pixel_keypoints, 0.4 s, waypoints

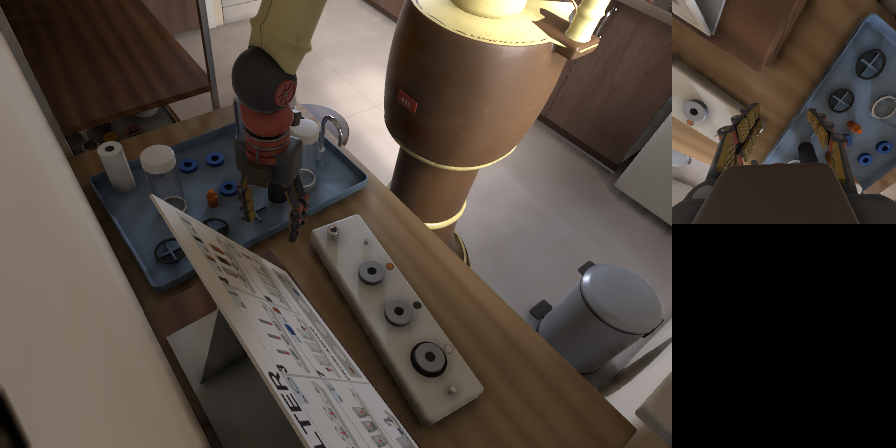R -111 -8 782, -7 64 77, -94 -29 15, 76. Base. Camera 720, 8 -63 -77

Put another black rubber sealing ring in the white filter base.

R365419597399493594350482577 B500500500
